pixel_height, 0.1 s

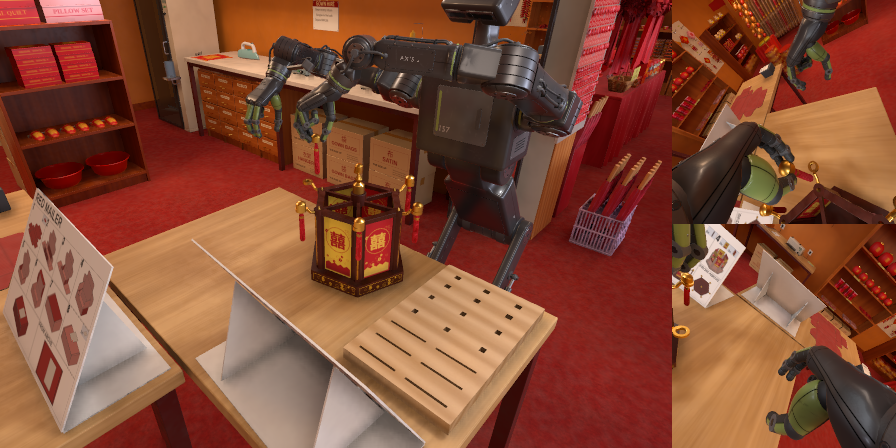R -194 361 1150, 0 100 -2, -69 -1 -72, 53, tips 15 13 124, 24 80 125, 6 81 125, -10 41 66, -22 39 60. L -48 322 974, -1 100 3, 97 1 -23, 14, tips 15 -31 124, 25 -60 125, 6 -62 125, -10 -43 56, -22 -42 51. Base. Camera 626, 0 50 87, 100 0 0

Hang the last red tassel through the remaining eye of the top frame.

R266129265500500500501t500500500i500500500m500500500r500500500l501500499 L306140287500500502486t502483494i497508497m500509496r500500500l500500500 B500500500
